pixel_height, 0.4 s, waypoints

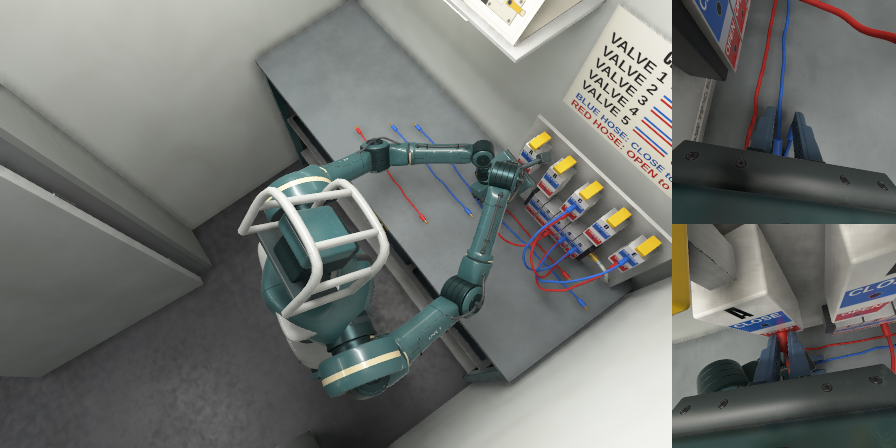R 355 1160 554, 41 79 45, 56 17 -81, 11. L 331 1339 510, 31 81 -49, -85 0 -52, 22. Base. Camera 1393, -12 93 34, 99 12 0

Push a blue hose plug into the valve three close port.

R518169233499500501511 L497208054500500500500 B500500500
